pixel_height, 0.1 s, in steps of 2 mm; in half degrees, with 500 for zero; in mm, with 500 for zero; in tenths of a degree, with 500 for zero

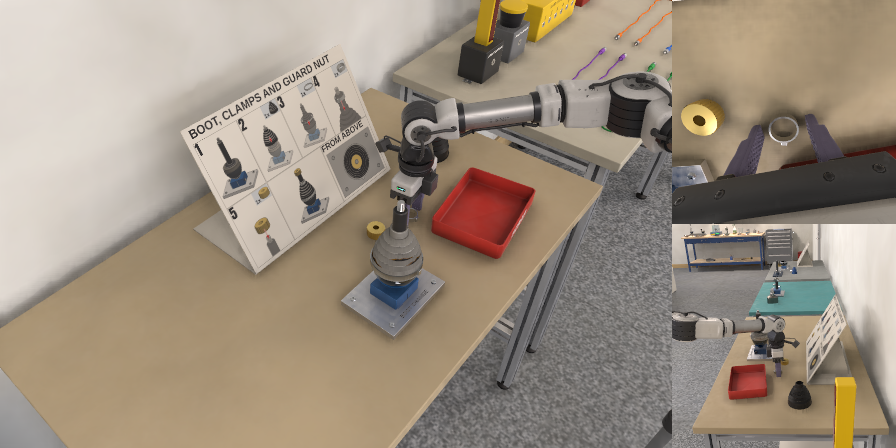R 143 822 883, 0 100 0, 54 0 84, 53. Base. Camera 1674, -1 69 72, 100 2 0

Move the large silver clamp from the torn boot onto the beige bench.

R410209430500500501500 B500500500
